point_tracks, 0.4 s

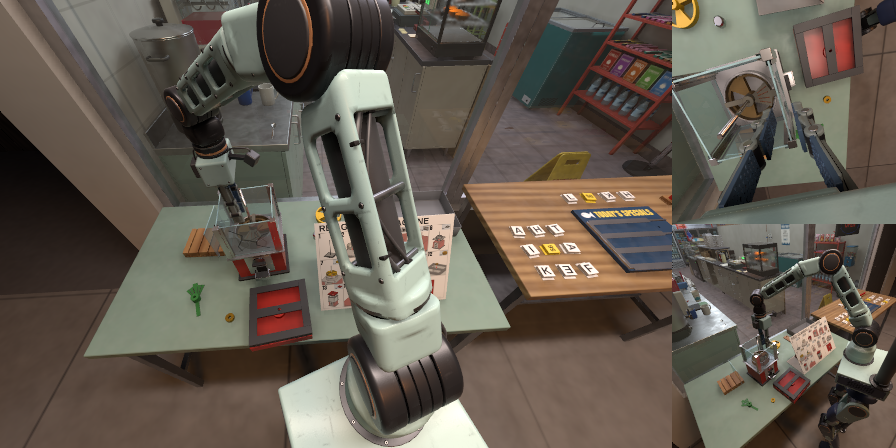R -257 -34 674, 1 66 75, 20 73 -65, 26. Base. Camera 823, 0 -66 -75
0: (221.5, 173.3, 0.584)
1: (237.4, 204.2, 0.689)
2: (236.6, 216.5, 0.659)
base: (0.000, 0.000, 0.000)

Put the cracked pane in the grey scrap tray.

0: (221.1, 172.2, 0.587)
1: (236.9, 202.9, 0.692)
2: (236.1, 215.1, 0.663)
